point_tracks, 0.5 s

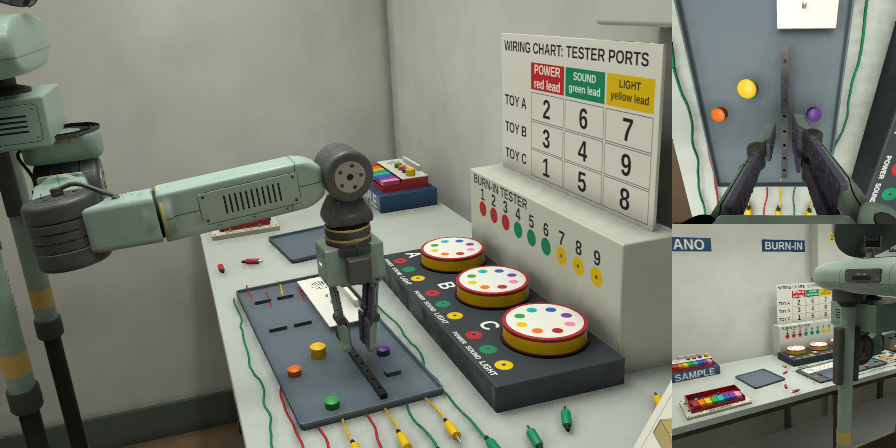R 30 162 1011, 9 95 31, 95 -17 25, 20. Base. Camera 522, -9 -95 -31
0: (349.1, 257.9, 0.973)
1: (342.4, 338.1, 1.006)
2: (368.7, 332.2, 1.016)
base: (0.000, 0.000, 0.000)

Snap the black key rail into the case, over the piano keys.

0: (351.7, 267.8, 0.978)
1: (345.0, 347.4, 1.010)
2: (371.2, 341.5, 1.020)
